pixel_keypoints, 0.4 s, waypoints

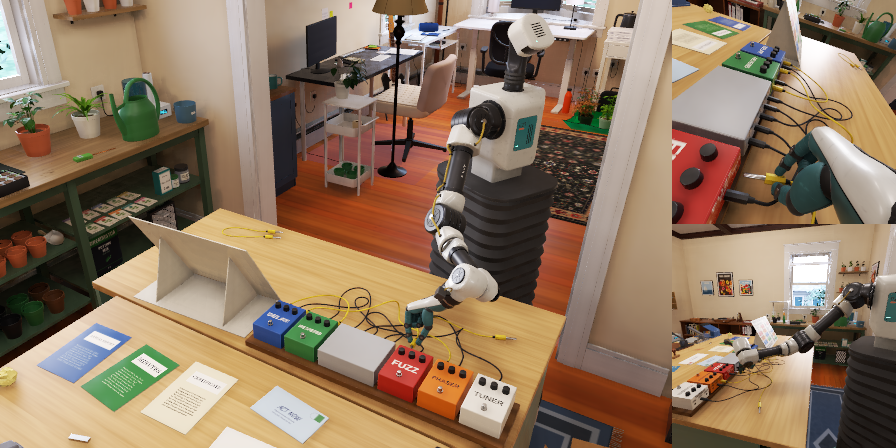R 209 306 1528, -17 97 18, -77 -25 59, 1, tips 14 34 124, 18 55 126, 6 45 62, -10 42 56, -22 42 51. Base. Camera 1051, 0 -88 -48

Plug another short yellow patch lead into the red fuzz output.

R587608501578672500574670498t504517495i501484493m500500501r500500500l501499500 B500500500
